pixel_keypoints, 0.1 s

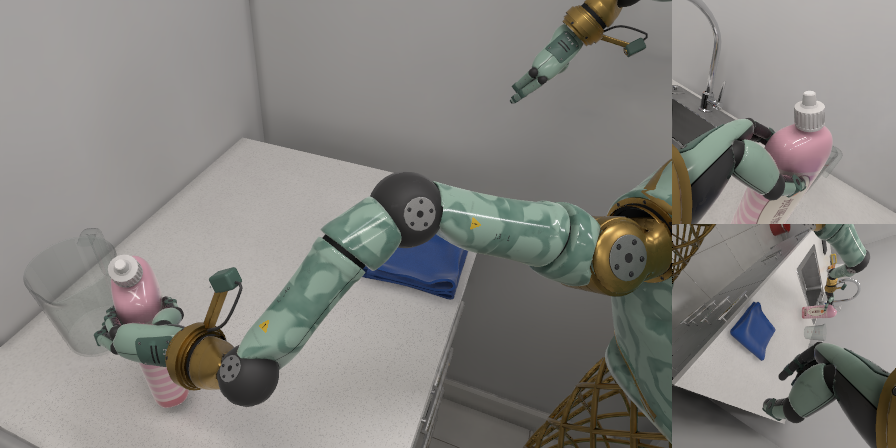R 314 -221 845, -25 34 91, -72 56 -41, 18, tips 13 18 104, 13 60 105, 6 37 62. L -226 100 597, -30 -27 91, 95 -22 25, 44, tips 12 -16 104, 17 -73 107, 3 -72 105. Camera 632, -1 -77 -64

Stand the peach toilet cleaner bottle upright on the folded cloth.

R734233500693294501678312499t499500500i500500500m500500500 L307654468342574472299585483t505461484i500520499m501522495
